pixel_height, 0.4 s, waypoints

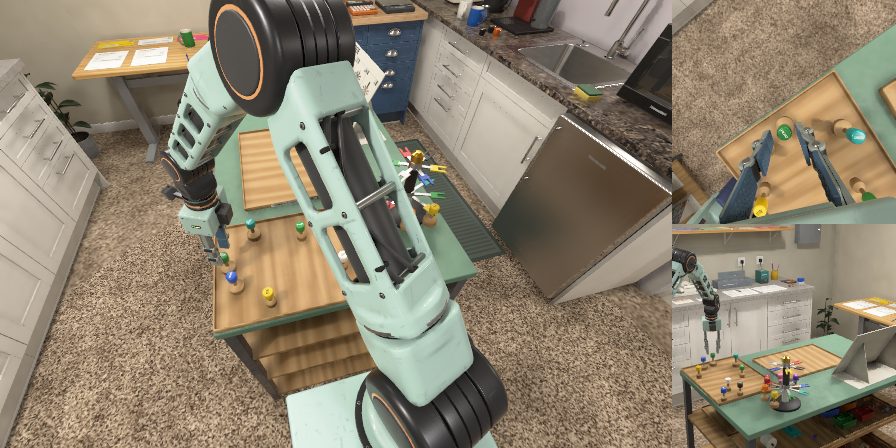R -288 606 424, -10 99 1, 9 0 100, 40. Base. Head -15 50. Camera 703, 0 77 64, 100 0 0

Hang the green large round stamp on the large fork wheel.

R220253081500500500500 B500500500 E500500
